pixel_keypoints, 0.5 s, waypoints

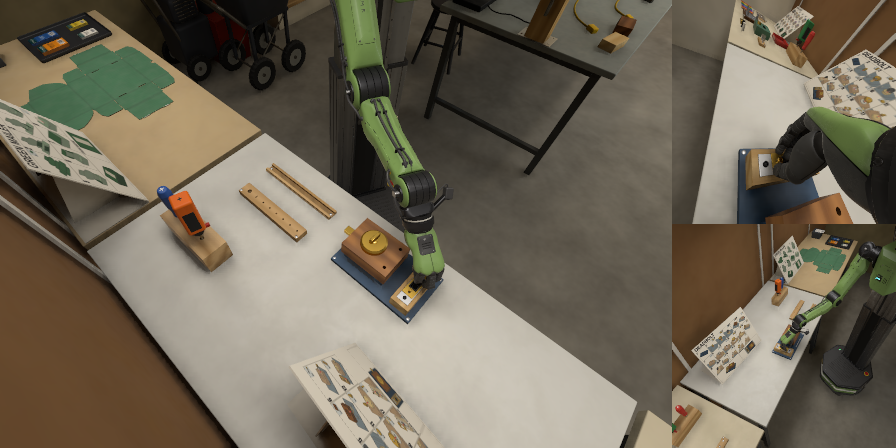R 208 117 805, 3 55 84, 24 81 -54, 13, tips 15 32 125, 23 61 125, 7 61 125, -10 40 66. Base. Camera 806, 1 -54 -84

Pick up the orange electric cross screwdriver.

R600526471586554477592577471t500500500i500500500m500500500r500500499 B500500500
